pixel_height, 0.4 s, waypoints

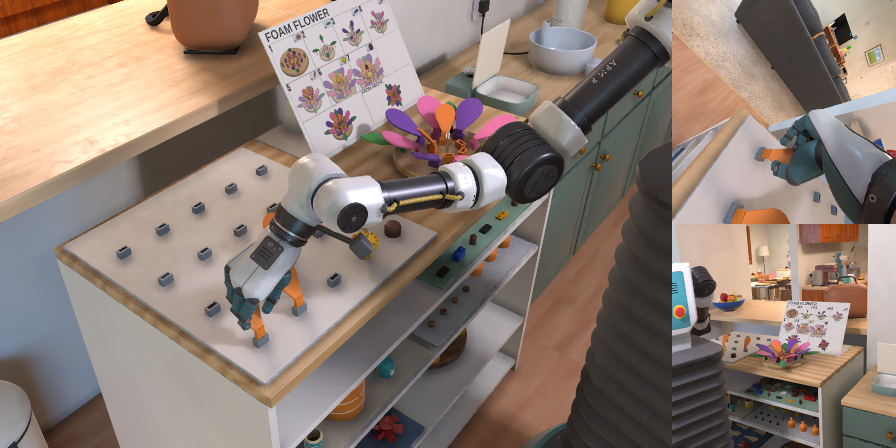R -130 704 734, -21 96 17, -63 0 -77, 15, tips 15 25 124, 15 68 126, 6 43 74, -10 40 66, -21 39 59. Base. Camera 774, -1 59 81, 100 2 0

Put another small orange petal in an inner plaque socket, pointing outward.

R258326043500500499500t500500500i500500500m500500500r500500500l500500500 B500500500
